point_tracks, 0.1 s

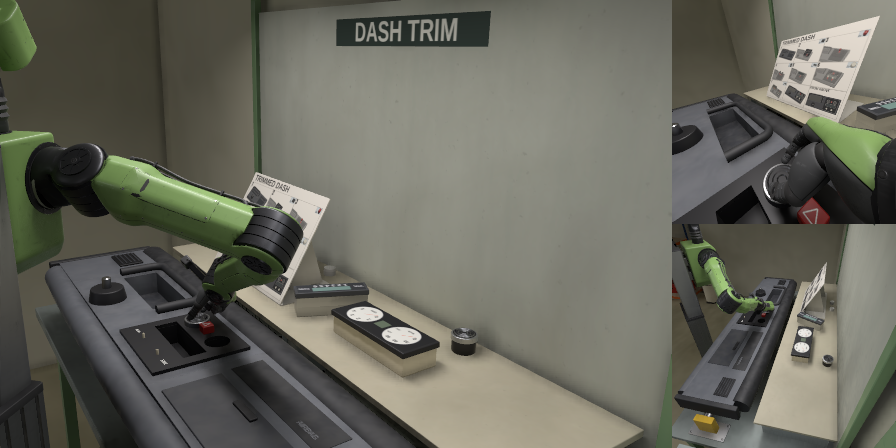R -314 201 1426, -59 67 44, 36 -27 89, 19, tips 18 23 124, 15 70 125, 7 43 74, -10 40 66. Base. Camera 1505, 1 -96 -27
0: (224.8, 277.7, 1.372)
1: (193.1, 314.3, 1.409)
2: (202.4, 307.6, 1.443)
3: (0.018, 0.023, 0.124)
4: (0.015, 0.070, 0.125)
5: (0.007, 0.043, 0.074)
6: (-0.010, 0.040, 0.066)
base: (0.000, 0.000, 0.000)

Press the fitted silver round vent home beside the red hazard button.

0: (224.5, 278.8, 1.371)
1: (191.8, 316.2, 1.404)
2: (203.3, 308.0, 1.446)
3: (0.010, 0.014, 0.125)
4: (0.014, 0.068, 0.126)
